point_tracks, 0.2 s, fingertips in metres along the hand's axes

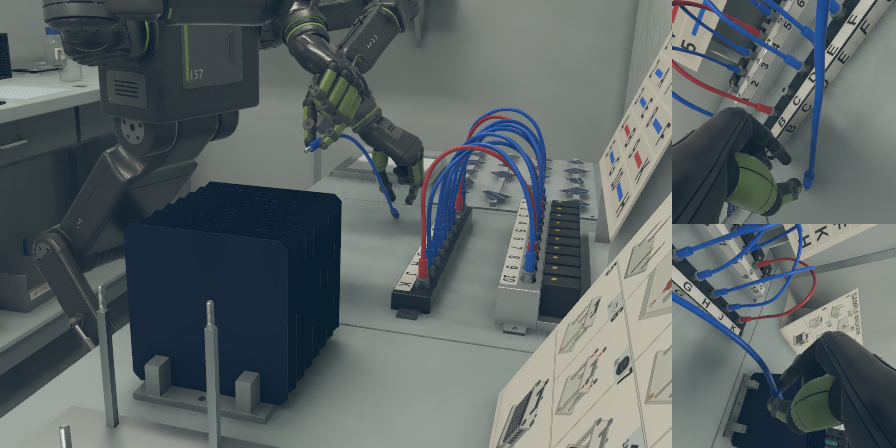R -23 -114 991, -31 93 -20, 85 18 -49, 0, tips 16 36 125, 16 57 126, 6 45 63, -10 43 56, -22 42 50. L 111 -48 1281, 11 84 54, -90 -14 40, 7, tips 15 -31 124, 15 -63 126, 6 -43 74, -10 -40 66, -21 -39 60. Base. Camera 391, 2 -95 -31
0: (344.8, 57.0, 1.015)
1: (311.1, 136.0, 0.995)
2: (323.7, 137.8, 0.986)
3 thumb: (0.016, 0.036, 0.125)
4 index: (0.016, 0.057, 0.126)
5 middle: (0.006, 0.045, 0.063)
6 ring: (-0.010, 0.043, 0.056)
7 little: (-0.022, 0.042, 0.050)
10: (394.8, 132.4, 1.216)
11: (391.9, 194.2, 1.286)
12: (406.8, 196.3, 1.275)
13 thumb: (0.015, -0.031, 0.124)
14 index: (0.015, -0.063, 0.126)
15 middle: (0.006, -0.043, 0.074)
16 ring: (-0.010, -0.040, 0.066)
17 little: (-0.021, -0.039, 0.060)
base: (0.000, 0.000, 0.000)

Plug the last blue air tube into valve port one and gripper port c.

0: (344.7, 57.0, 1.014)
1: (311.0, 136.1, 0.995)
2: (323.7, 137.9, 0.985)
3 thumb: (0.017, 0.047, 0.121)
4 index: (0.018, 0.046, 0.122)
10: (390.6, 145.5, 1.224)
11: (386.6, 206.2, 1.294)
12: (401.6, 208.1, 1.285)
14 index: (0.015, -0.062, 0.125)
